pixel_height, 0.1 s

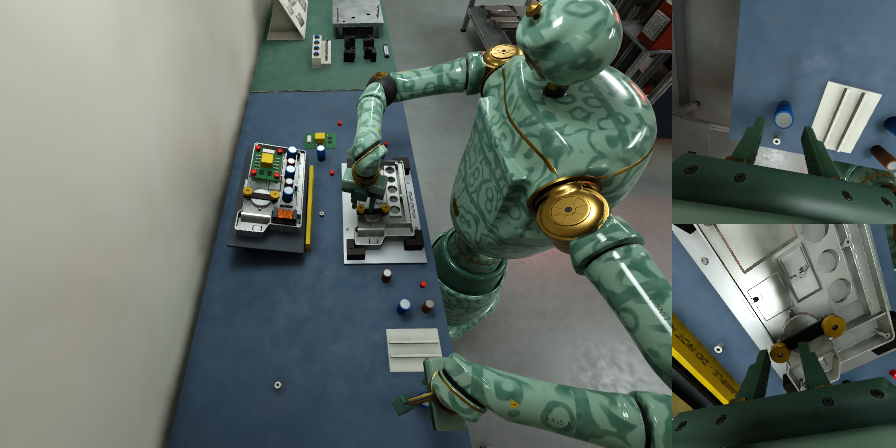R 67 723 532, 1 100 0, 96 -1 -28, 37. L 182 731 53, 0 100 0, -1 0 100, 47. Base. Camera 819, -1 84 55, 100 1 0

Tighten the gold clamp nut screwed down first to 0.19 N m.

R371203106500466500499 L430397088 B500500500
